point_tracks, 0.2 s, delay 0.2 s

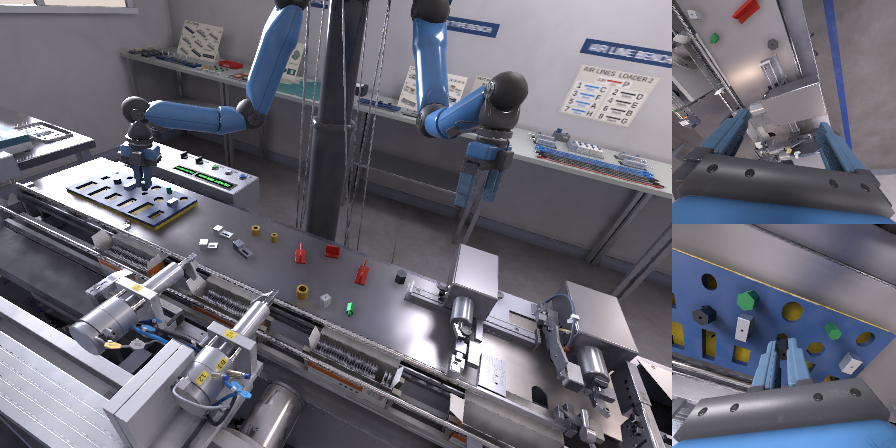R -602 -129 1023, -21 84 51, 97 12 21, 15. L 314 -57 733, -10 91 40, 81 -16 57, 94. Base. Camera 1523, 12 -81 -58
0: (139.6, 145.3, 0.962)
1: (137.1, 181.1, 1.019)
2: (149.2, 182.7, 1.027)
10: (490.0, 143.6, 0.685)
11: (488.4, 194.6, 0.765)
12: (459.9, 200.5, 0.700)
base: (0.000, 0.000, 0.000)

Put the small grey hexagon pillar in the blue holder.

0: (139.1, 147.9, 0.967)
1: (139.0, 183.6, 1.026)
2: (145.9, 184.5, 1.030)
10: (490.4, 143.8, 0.686)
11: (488.7, 194.7, 0.766)
12: (460.2, 200.7, 0.701)
